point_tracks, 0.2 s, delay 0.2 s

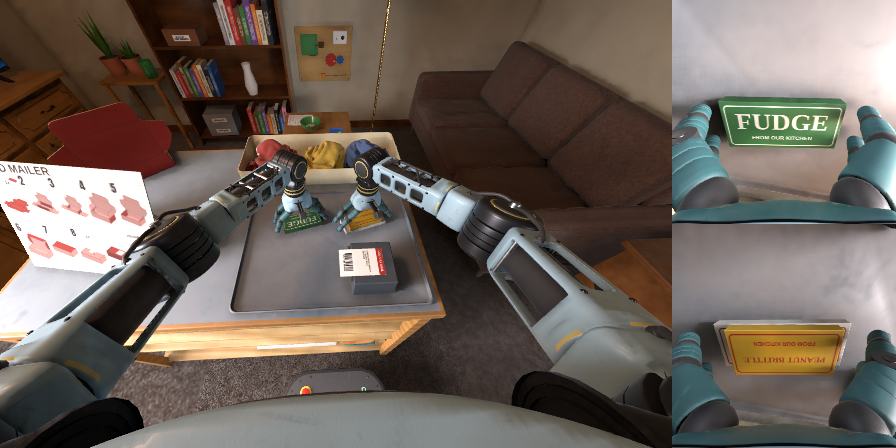R 87 -16 733, 0 60 80, -94 27 -21, 112, tips 19 -88 118, 19 88 118, -19 88 118, -19 -88 118. L -114 -12 735, 0 60 80, -95 26 -19, 112, tips 18 80 122, 19 -80 123, -19 -80 122, -19 80 123. Base. Head -3 53. Camera 1418, 0 -60 -80
0: (365.6, 191.9, 0.637)
1: (379.7, 212.7, 0.747)
2: (342.8, 223.6, 0.720)
3: (0.019, -0.088, 0.118)
4: (0.019, 0.088, 0.118)
5: (-0.019, 0.088, 0.118)
6: (-0.019, -0.088, 0.118)
10: (294.8, 193.3, 0.639)
11: (280.2, 224.6, 0.722)
12: (319.4, 214.2, 0.748)
13: (0.018, 0.080, 0.122)
14: (0.019, -0.080, 0.123)
15: (-0.019, -0.080, 0.122)
16: (-0.019, 0.080, 0.123)
base: (0.000, 0.000, 0.000)
head: (-0.051, 0.919)

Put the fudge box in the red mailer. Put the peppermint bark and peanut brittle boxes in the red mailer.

0: (365.3, 193.7, 0.644)
1: (379.3, 214.1, 0.753)
2: (342.8, 224.9, 0.726)
3: (0.019, -0.089, 0.117)
4: (0.019, 0.089, 0.117)
5: (-0.019, 0.089, 0.118)
6: (-0.019, -0.089, 0.117)
10: (294.9, 193.3, 0.639)
11: (280.3, 224.5, 0.722)
12: (319.5, 214.1, 0.748)
14: (0.019, -0.080, 0.122)
16: (-0.019, 0.080, 0.122)
